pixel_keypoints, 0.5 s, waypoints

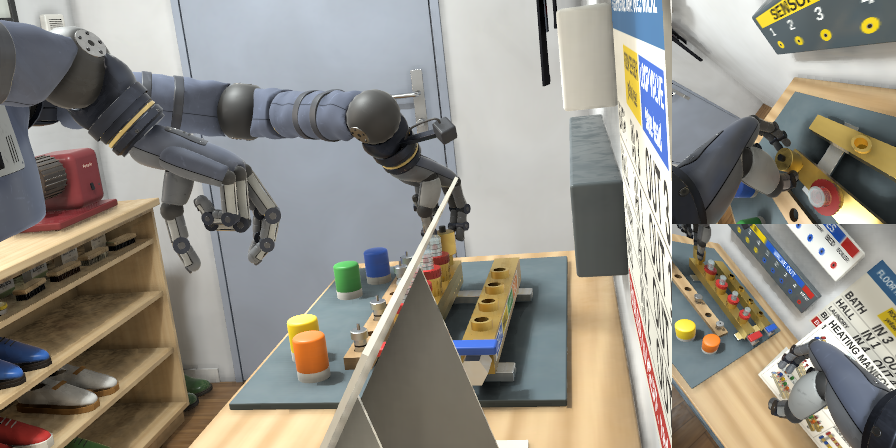R -109 28 820, 14 97 21, 99 -15 5, 46, tips 15 16 124, 24 77 125, 6 77 125, -10 40 66, -21 39 59. L 159 18 1237, 15 97 20, -66 25 -71, 37, tips 15 -21 124, 24 -73 125, 6 -73 125, -10 -40 65, -22 -39 59. Base. Camera 399, -14 -97 -21

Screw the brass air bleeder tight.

R366360500356549500419534500t500500500i500500500m500499500l500500500 L596398499601522505609514495t501487497i499506499m500506498r500500497l501500497 B500500500
